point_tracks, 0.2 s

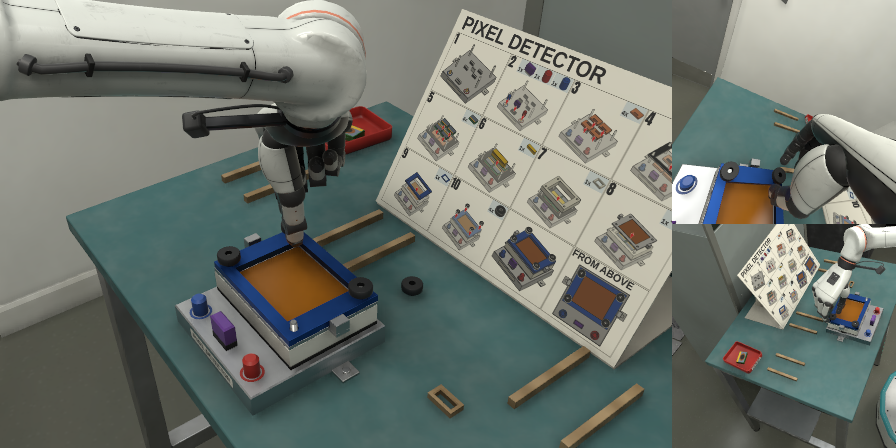R -57 -10 879, 3 80 59, -20 -58 79, 22, tips 21 37 177, 21 98 178, 9 62 105, -14 57 94, -30 55 85. Base. Camera 611, -2 -81 -59
0: (281.3, 129.2, 0.808)
1: (291.6, 224.9, 0.862)
2: (286.5, 205.7, 0.895)
3: (0.021, 0.037, 0.177)
4: (0.021, 0.098, 0.178)
5: (0.009, 0.062, 0.105)
6: (-0.014, 0.057, 0.094)
7: (-0.030, 0.055, 0.085)
base: (0.000, 0.000, 0.000)

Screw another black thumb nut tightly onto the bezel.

0: (284.6, 131.1, 0.810)
1: (296.8, 225.6, 0.866)
2: (283.6, 208.3, 0.896)
4: (0.021, 0.097, 0.178)
